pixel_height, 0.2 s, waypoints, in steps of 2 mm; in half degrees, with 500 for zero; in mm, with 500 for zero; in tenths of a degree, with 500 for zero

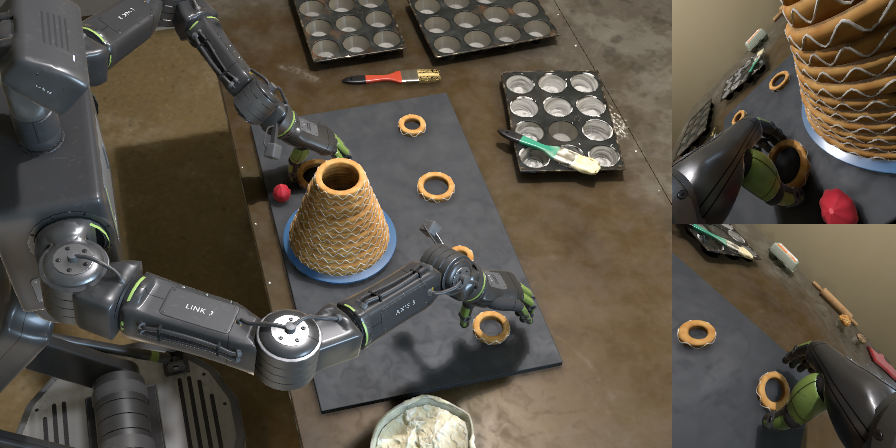R 265 1433 979, 2 100 1, 94 -2 33, 80, tips 15 -1 124, 21 94 126, 4 95 125, -13 95 122, -28 96 107. L -35 1462 1324, 2 100 0, -99 2 -13, 74, tips 15 0 124, 21 -89 125, 4 -91 125, -12 -85 122, -27 -87 109. Base. Camera 2288, 0 77 63, 100 0 0

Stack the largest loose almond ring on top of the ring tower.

R491312427500500500501t500500500i500501500m500500500r500500500l500500500 L318172415500500500484t500488501i500503500m500504500r500502500l500501500 B500500500
